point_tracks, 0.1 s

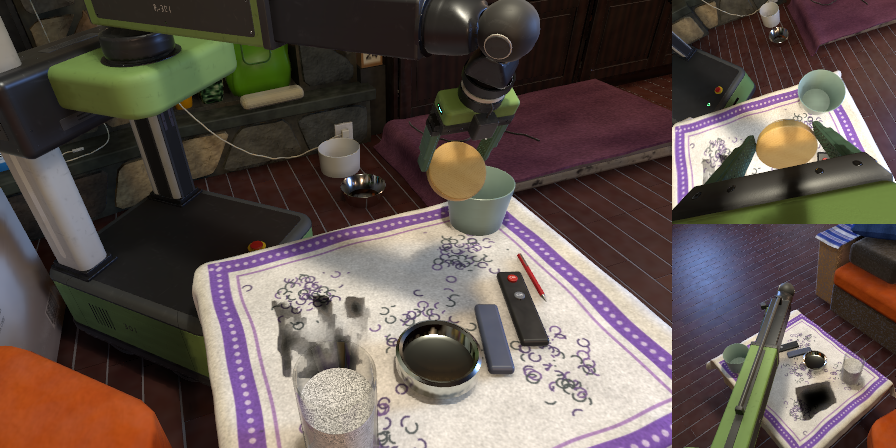R 197 -113 820, -4 48 88, 97 -18 15, 95. Camera 649, -7 -81 -59
0: (473.8, 106.4, 0.715)
1: (420.4, 161.3, 0.812)
2: (484.6, 150.0, 0.829)

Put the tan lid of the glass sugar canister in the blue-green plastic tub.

0: (490.3, 87.7, 0.747)
1: (438.6, 134.3, 0.854)
2: (495.7, 126.0, 0.865)
